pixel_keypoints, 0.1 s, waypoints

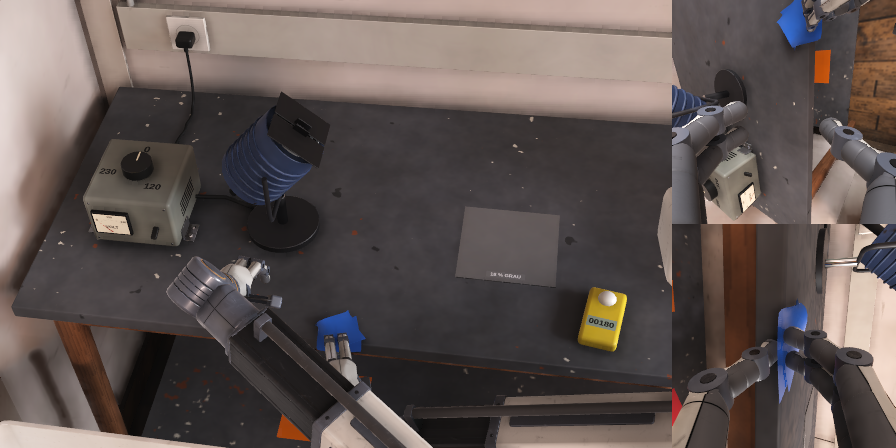R 1 213 1791, -8 -47 88, -9 -87 -48, 1, tips 0 -10 147, 12 7 148, -12 8 148. L -133 121 1646, 22 14 96, -20 97 -10, 60, tips 0 39 146, 12 -38 147, -12 -38 147. Camera 1453, -6 -69 -73

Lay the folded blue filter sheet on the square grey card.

R506744500500686499499675501t500508497i500492497m500494497 L392605500410652500422575500t500500500i500500500m500500500
